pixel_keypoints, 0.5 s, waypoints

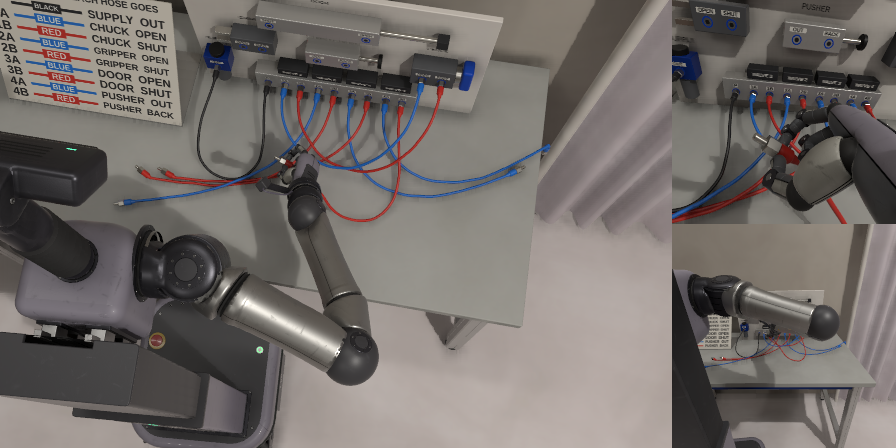R -103 -121 1461, -54 -11 84, 54 -81 24, 1, tips 15 31 90, 19 50 92, 6 38 52, -9 36 47. Base. Camera 2281, -2 -30 -95

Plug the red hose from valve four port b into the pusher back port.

R488391475469385487475379484t503505498i498495497m500499501r500500500 B500500500
